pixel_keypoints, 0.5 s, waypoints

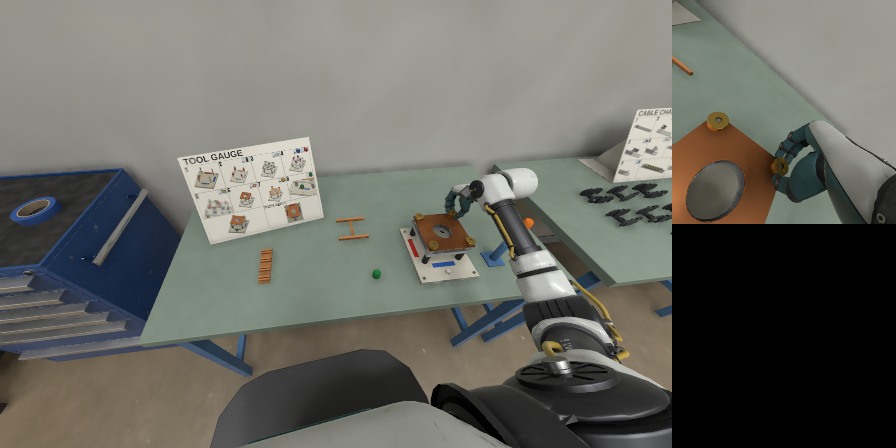R 393 -40 750, 1 67 75, -17 -73 66, 19, tips 13 28 124, 23 62 125, 5 62 126, -10 40 59, -21 40 54. Base. Head -12 48. Camera 1502, 0 -66 -75

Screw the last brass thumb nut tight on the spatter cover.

R631438498612483510617479489t504519495i498490497m500489496r499502497l500501498 B500500500
